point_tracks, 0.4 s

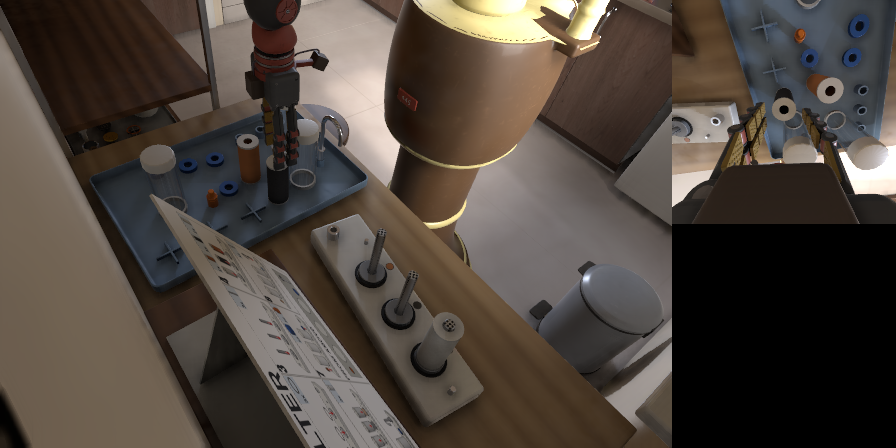R -112 -148 855, -8 63 77, -48 -70 53, 60. Base. Camera 720, 8 -63 -77
0: (274.6, 92.1, 0.763)
1: (285.0, 158.9, 0.834)
2: (268.0, 133.4, 0.876)
base: (0.000, 0.000, 0.000)

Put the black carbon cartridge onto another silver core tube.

0: (275.2, 108.6, 0.789)
1: (285.2, 172.0, 0.860)
2: (268.7, 146.7, 0.903)
